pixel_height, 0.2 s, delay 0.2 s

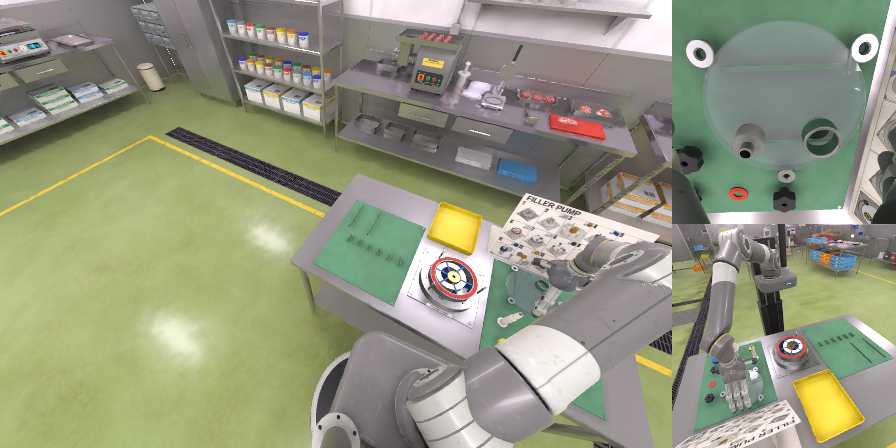R 792 852 327, 1 100 1, 57 -1 82, 152, tips 0 -115 160, 30 113 163, 0 113 163, -30 112 163. Base. Camera 911, 0 80 60, 100 0 0

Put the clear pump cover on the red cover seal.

R532290029501500499500t500501500i500500500m500499500r500500499 B500500500
